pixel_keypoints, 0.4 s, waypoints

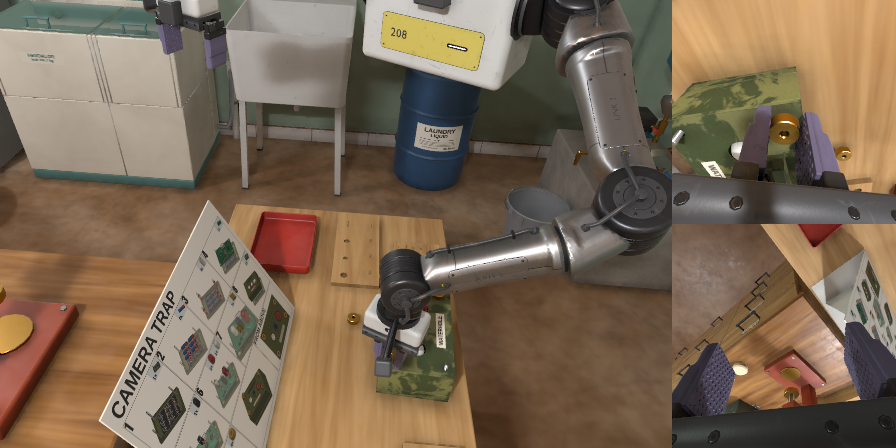R -246 -299 880, -4 78 63, 84 37 -40, 94. L 94 220 861, -4 78 63, -88 -32 34, 24. Base. Camera 803, 4 -78 -63

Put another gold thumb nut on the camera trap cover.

R348137500 L562621499548672515561713482 B500500500
